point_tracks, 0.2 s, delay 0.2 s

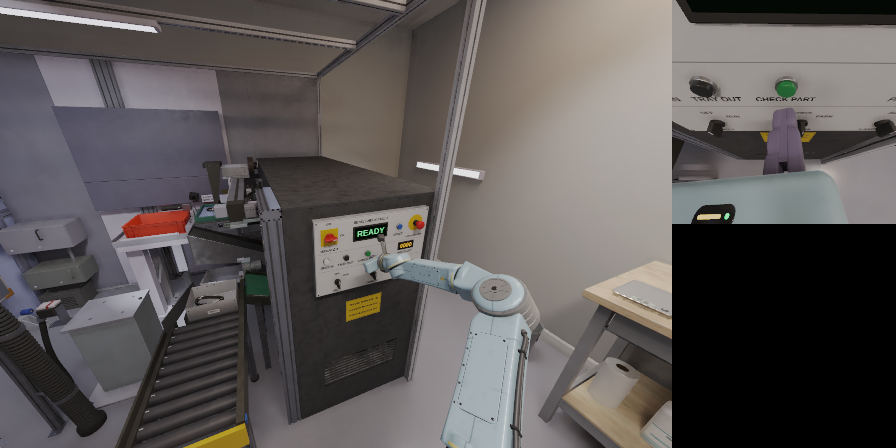R 158 143 952, -33 -2 95, 89 -35 30, 0. Camera 1555, 0 -93 -38
0: (387.7, 261.7, 0.839)
1: (370.3, 257.6, 0.949)
2: (374.2, 255.7, 0.955)

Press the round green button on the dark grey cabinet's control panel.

0: (384.3, 258.6, 0.872)
1: (367.8, 255.0, 0.982)
2: (371.6, 253.2, 0.988)
